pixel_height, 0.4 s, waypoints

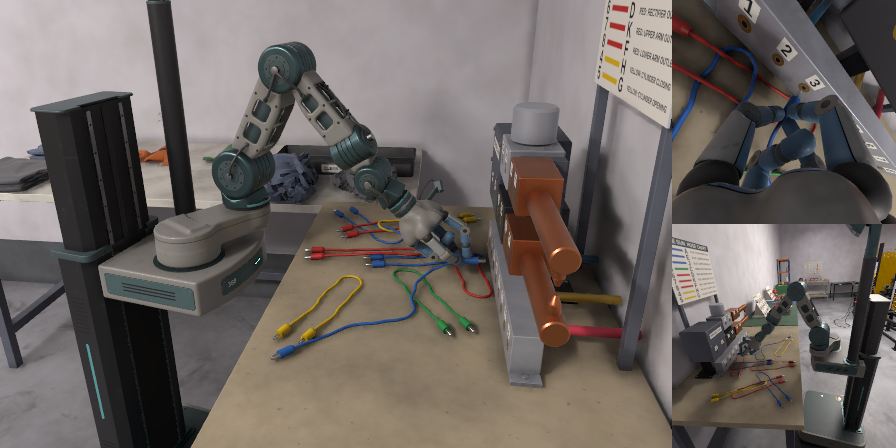R 255 554 1140, 71 70 -12, -17 0 -99, 3, tips 0 -12 158, 19 0 156, 0 9 156, 23 0 98. Base. Camera 601, -1 38 93, 100 2 0

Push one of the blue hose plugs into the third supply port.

R463257050502500507497t500515492i498500500m500484490r500500501 B500500500
